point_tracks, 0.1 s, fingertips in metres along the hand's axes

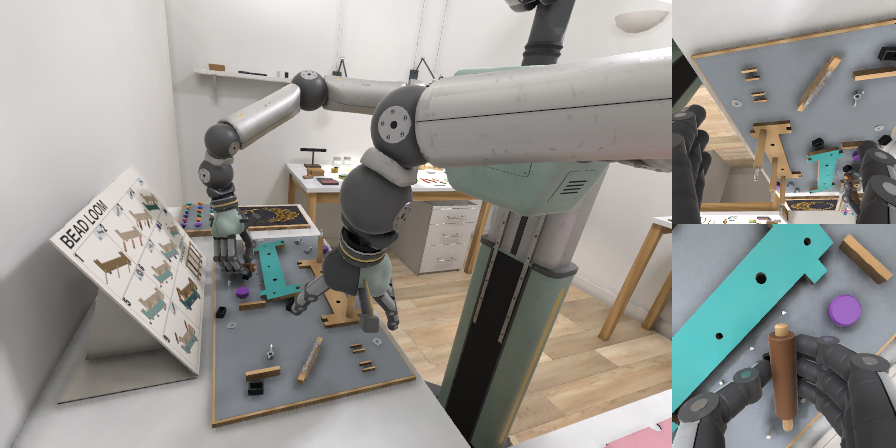R -233 104 798, 19 95 24, -42 30 -86, 17, tips 0 -18 145, 23 17 146, 0 17 147, -23 16 147. L 15 133 507, -11 69 71, -99 -5 -11, 126, tips 0 76 145, 23 -74 147, 0 -74 147, -23 -74 147. Camera 456, 9 -93 -37
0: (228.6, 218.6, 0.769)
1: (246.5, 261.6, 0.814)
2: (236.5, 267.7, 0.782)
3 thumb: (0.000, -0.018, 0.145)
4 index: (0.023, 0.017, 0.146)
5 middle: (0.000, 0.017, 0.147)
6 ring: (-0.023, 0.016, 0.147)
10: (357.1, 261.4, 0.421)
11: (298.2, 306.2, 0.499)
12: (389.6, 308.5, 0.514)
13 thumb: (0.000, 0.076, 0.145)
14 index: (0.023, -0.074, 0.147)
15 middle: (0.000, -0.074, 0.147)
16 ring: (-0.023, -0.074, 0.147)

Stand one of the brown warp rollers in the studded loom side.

0: (228.4, 215.2, 0.766)
1: (244.4, 259.7, 0.805)
2: (238.4, 263.3, 0.786)
3 thumb: (0.000, -0.010, 0.142)
4 index: (0.023, 0.013, 0.145)
5 middle: (0.000, 0.013, 0.145)
6 ring: (-0.023, 0.012, 0.145)
10: (357.1, 261.3, 0.421)
11: (298.3, 306.1, 0.499)
12: (389.6, 308.4, 0.514)
